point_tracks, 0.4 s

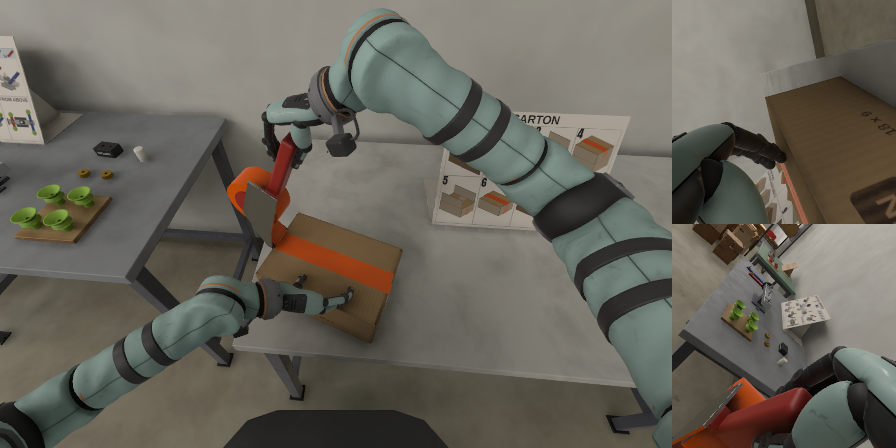R -78 -101 430, -20 53 82, -89 -46 8, 17, tips 13 21 104, 18 50 106, 3 50 106. L -23 122 558, 36 -21 91, -92 -26 30, 81, tips 11 7 102, 18 -84 105, 3 -90 105. Base. Head 0 45. Camera 620, 0 -64 -77
0: (288.1, 80.6, 0.331)
1: (293.8, 161.0, 0.428)
2: (272.6, 150.4, 0.431)
3: (0.013, 0.021, 0.104)
4: (0.018, 0.050, 0.106)
5: (0.003, 0.050, 0.106)
10: (293.3, 316.3, 0.449)
11: (300.7, 277.3, 0.574)
12: (347.4, 293.8, 0.543)
13: (0.011, 0.007, 0.102)
14: (0.018, -0.084, 0.105)
15: (0.003, -0.090, 0.105)
base: (0.000, 0.000, 0.000)
head: (-0.001, 0.781)

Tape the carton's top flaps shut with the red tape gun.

0: (315.0, 90.2, 0.326)
1: (306.5, 165.6, 0.425)
2: (293.8, 158.6, 0.426)
3: (0.015, 0.051, 0.092)
4: (0.016, 0.023, 0.091)
5: (0.004, 0.038, 0.100)
10: (294.0, 317.0, 0.455)
11: (303.4, 279.3, 0.577)
12: (343.1, 293.8, 0.553)
13: (0.015, 0.006, 0.103)
14: (0.025, -0.073, 0.107)
15: (0.003, -0.089, 0.106)
